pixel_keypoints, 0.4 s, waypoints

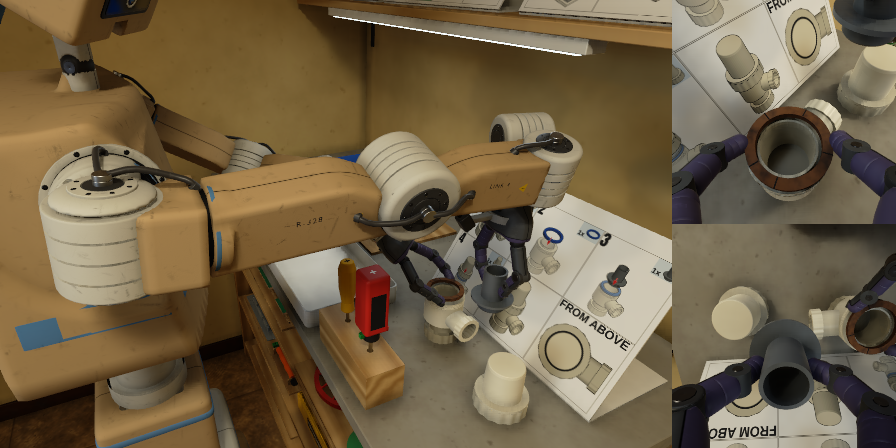R 252 91 746, 1 88 47, -33 -44 83, 28, tips 0 -21 145, 0 23 146. L 200 115 879, 73 68 0, -40 43 -81, 63, tips 0 44 146, 0 -36 147. Base. Camera 624, -1 -88 -47

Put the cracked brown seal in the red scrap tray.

R669484500664593509651576492t500528487i500459477 L559508493602588501609559488t500490499i500514498 B500500500
